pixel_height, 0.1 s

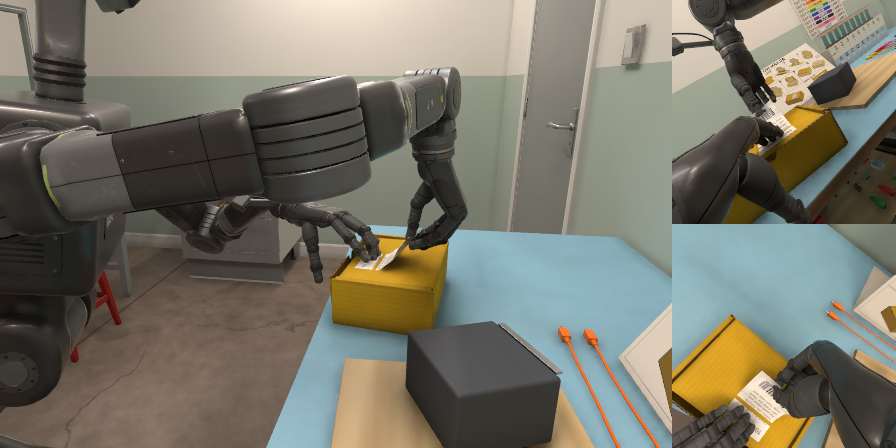R 126 231 704, -49 84 22, 84 52 -13, 0, tips 16 42 124, 22 52 125, 3 50 125, -13 47 122, -28 49 109. L 10 303 754, 38 84 -39, -71 54 46, 96, tips 15 12 123, 21 -106 124, 4 -107 125, -12 -107 121, -28 -104 102. Base. Camera 356, 0 29 96, 100 0 0

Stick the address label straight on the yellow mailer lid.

R415237121500500500500t499523489i498485493m501495498r500500500l500501500 L340269046501500502493t500500500i500501500m500508502r500499500l500501500 B500500500
